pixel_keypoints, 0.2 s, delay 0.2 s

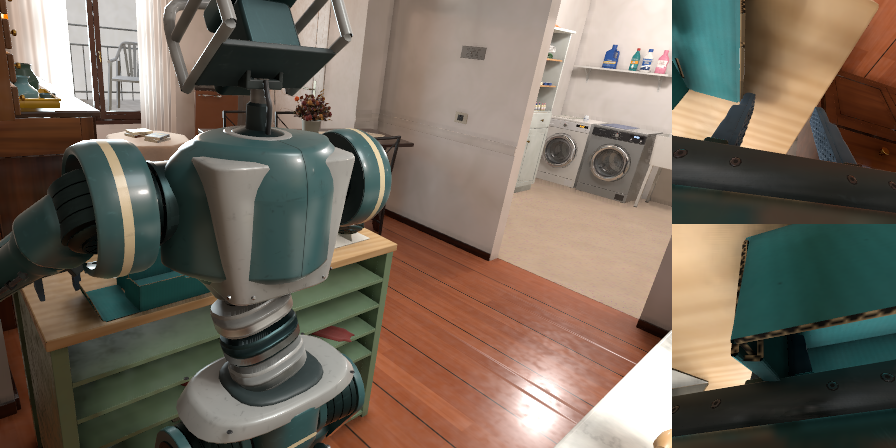R -352 127 1366, -39 67 63, -74 18 -64, 9. L -640 152 1092, -25 77 59, -74 25 -63, 61. Base. Camera 663, 10 -93 -36

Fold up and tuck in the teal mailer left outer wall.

R388527499381564498375567502 L220546504213611515253585512 B500500500
